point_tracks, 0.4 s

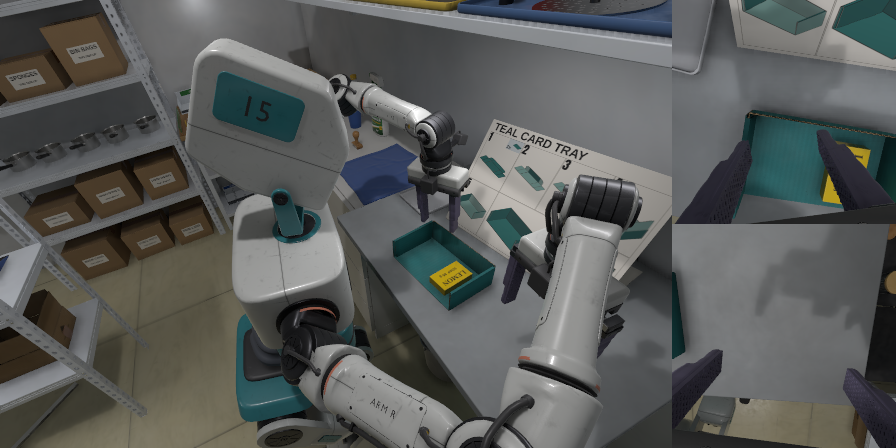R 335 171 541, 15 75 65, 32 58 -75, 128. L 263 -7 841, 23 72 65, 72 33 -62, 69. Base. Camera 1538, -15 -75 -64
0: (559.8, 280.9, 0.463)
1: (506.4, 293.6, 0.596)
2: (577.6, 367.9, 0.486)
10: (436.3, 182.8, 0.763)
11: (454.2, 226.0, 0.814)
12: (422.4, 214.8, 0.869)
base: (0.000, 0.000, 0.000)

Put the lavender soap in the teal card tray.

0: (559.8, 280.8, 0.463)
1: (506.5, 293.6, 0.596)
2: (577.7, 367.9, 0.486)
10: (427.2, 159.7, 0.846)
11: (443.6, 200.1, 0.899)
12: (411.5, 195.9, 0.940)
